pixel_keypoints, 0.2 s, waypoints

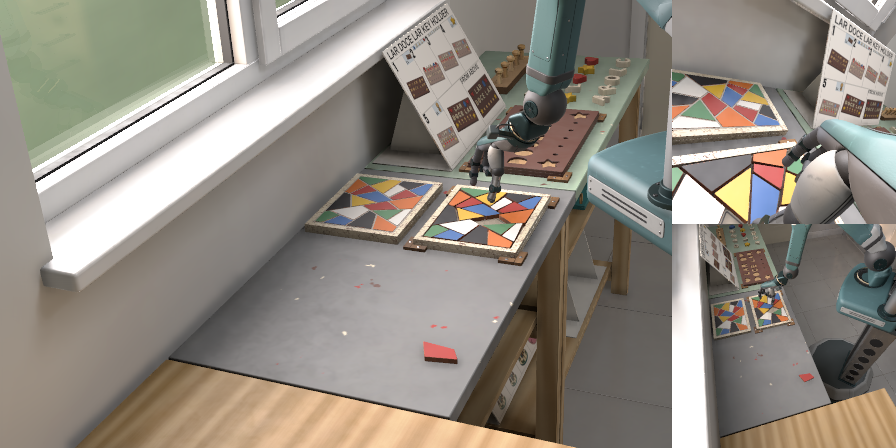R 286 -72 1903, -18 91 37, -29 -41 86, 44, tips 15 6 124, 15 87 125, 7 43 74. Base. Camera 866, -8 -89 -44

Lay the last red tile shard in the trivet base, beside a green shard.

R659352498652448498638429498t500500500i500501500m500500500 B500500500
